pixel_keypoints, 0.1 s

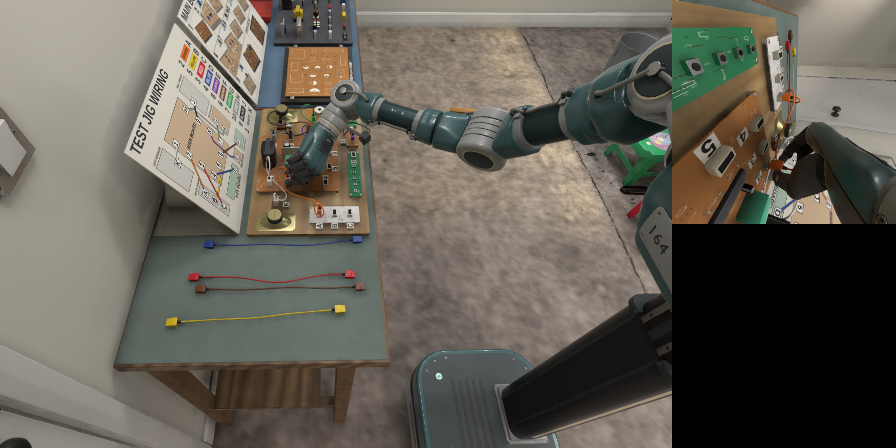R -110 -113 951, -79 39 47, 5 80 -59, 3, tips 15 34 124, 16 60 125, 6 45 63, -10 42 56, -22 42 51. Base. Camera 1550, 1 -57 -82

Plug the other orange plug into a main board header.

R492393502453425499453432504t502514495i502487496m500500500r500499500l501499500
